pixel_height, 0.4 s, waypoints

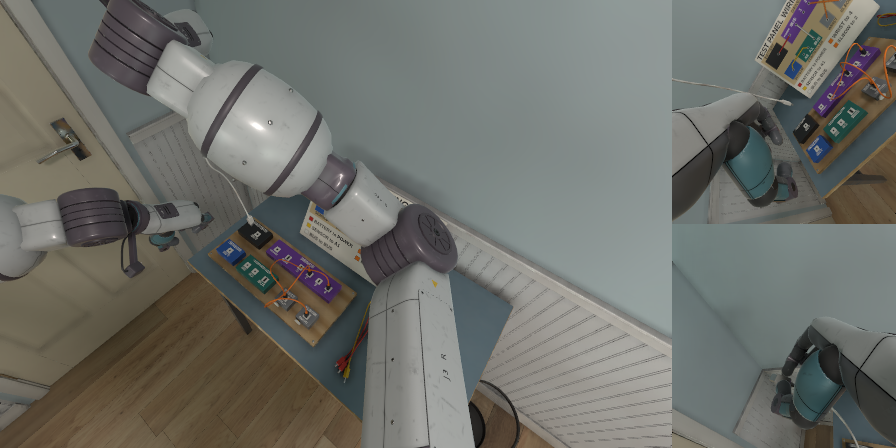R -309 272 601, -66 53 53, 62 0 78, 3, tips 26 40 134, 27 70 136, 9 56 77. L -347 627 431, -28 93 23, -72 -4 -70, 18, tips 24 -32 134, 25 -85 135, 9 -54 93. Base. Camera 910, 3 80 61, 100 -3 0

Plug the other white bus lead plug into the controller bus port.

R163050639500500500497t502511495i502490494m500499501 L223224272521495525499t500500500i500500500m500500500 B500500500
